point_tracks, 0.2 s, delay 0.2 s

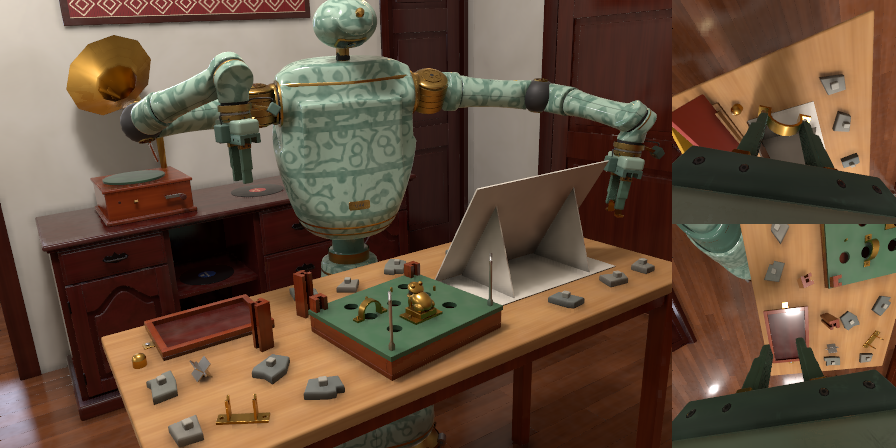R -199 -102 1210, 7 96 28, 59 19 -78, 34. L 713 -57 1453, -9 95 30, -7 29 -95, 45. Base. Camera 555, -6 -96 -29
0: (235.0, 118.4, 1.176)
1: (235.9, 173.7, 1.231)
2: (247.5, 176.9, 1.189)
10: (625.4, 154.3, 1.417)
11: (619.5, 204.0, 1.422)
12: (609.3, 197.5, 1.484)
base: (0.000, 0.000, 0.000)

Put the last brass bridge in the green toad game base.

0: (234.9, 118.4, 1.176)
1: (235.8, 173.7, 1.231)
2: (247.4, 176.9, 1.189)
10: (628.4, 111.1, 1.385)
11: (621.1, 161.7, 1.394)
12: (612.2, 157.5, 1.447)
